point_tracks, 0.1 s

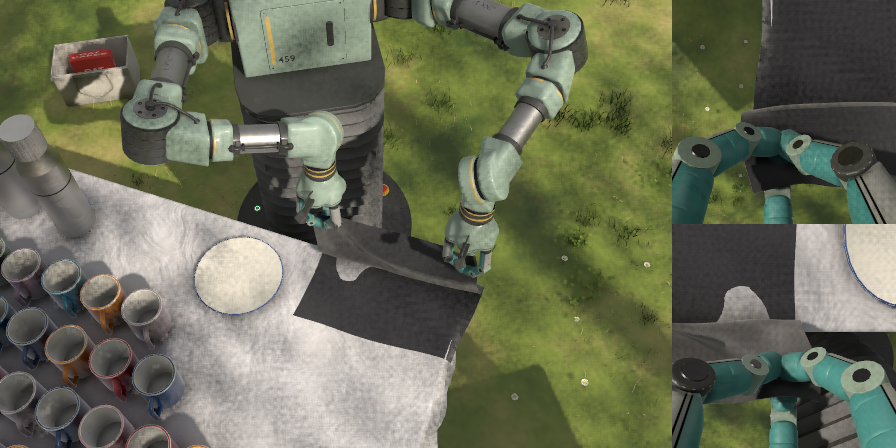R -26 -5 1368, 2 62 78, -62 -61 50, 0, tips 0 -9 143, 4 2 142, -7 4 142. L 242 80 1296, 0 66 75, -99 11 -9, 0, tips 0 1 145, 7 -5 143, -5 -9 145. Camera 1278, -5 -56 -83
0: (319.6, 180.4, 1.274)
1: (324.8, 223.6, 1.363)
2: (318.7, 217.6, 1.373)
3: (0.000, -0.009, 0.143)
4: (0.004, 0.002, 0.142)
5: (-0.007, 0.004, 0.142)
10: (472.3, 223.8, 1.206)
11: (457.5, 265.9, 1.295)
12: (467.8, 264.7, 1.297)
13: (0.000, 0.001, 0.145)
14: (0.007, -0.005, 0.143)
15: (-0.005, -0.009, 0.145)

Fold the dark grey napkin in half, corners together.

0: (326.7, 153.5, 1.273)
1: (333.8, 202.7, 1.354)
2: (321.5, 191.1, 1.375)
3: (0.000, 0.011, 0.130)
4: (-0.020, -0.012, 0.121)
5: (0.017, -0.011, 0.121)
10: (479.5, 196.9, 1.203)
11: (456.2, 241.7, 1.291)
12: (482.4, 238.7, 1.296)
13: (0.000, -0.024, 0.126)
14: (-0.020, 0.011, 0.120)
15: (0.021, 0.012, 0.119)
